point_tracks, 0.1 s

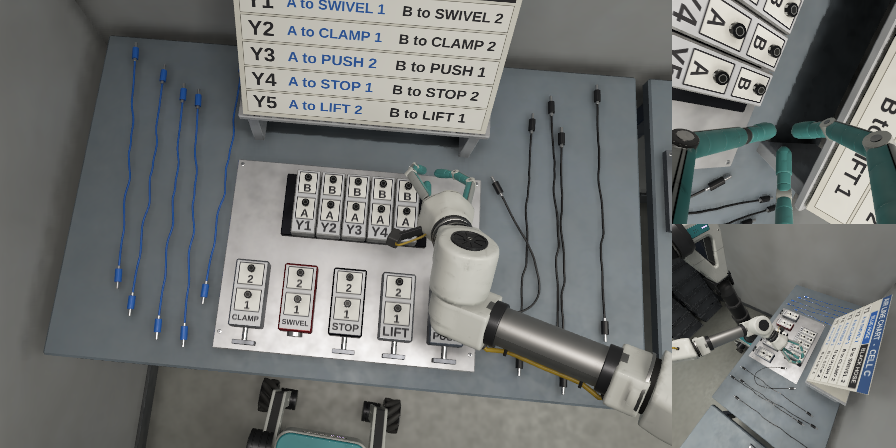R 161 -80 1012, -1 -46 89, 18 -88 -45, 18, tips 0 -15 199, 13 8 199, -13 7 199. Base. Camera 1083, -1 -24 -97
0: (440.5, 206.3, 0.905)
1: (425.9, 186.1, 1.020)
2: (431.5, 166.1, 1.003)
3: (0.000, -0.015, 0.199)
4: (0.013, 0.008, 0.199)
5: (-0.013, 0.007, 0.199)
base: (0.000, 0.000, 0.000)

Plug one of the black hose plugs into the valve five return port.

0: (466.2, 210.4, 0.914)
1: (442.0, 187.9, 1.027)
2: (451.8, 167.2, 1.009)
3: (0.000, -0.017, 0.199)
4: (0.015, 0.009, 0.199)
5: (-0.015, 0.008, 0.199)
